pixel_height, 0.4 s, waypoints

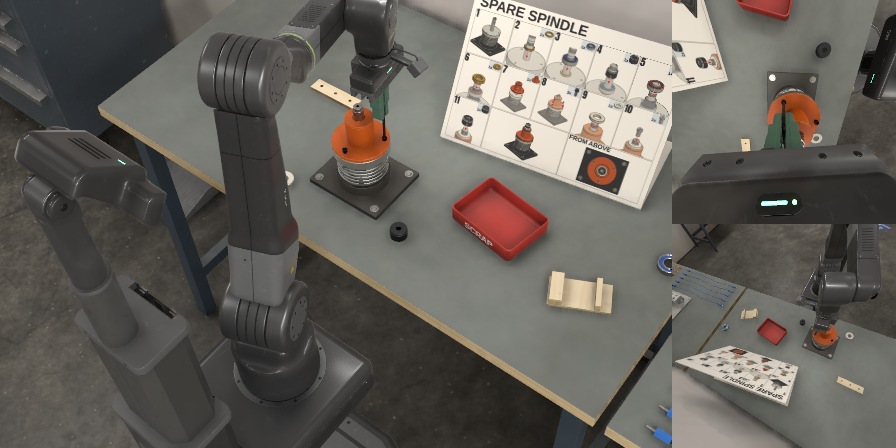R -18 1155 1174, 1 100 -1, -54 0 -84, 4. Base. Camera 1349, -7 78 62, 100 9 0

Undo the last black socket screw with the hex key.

R379112193500390500496 B500500500
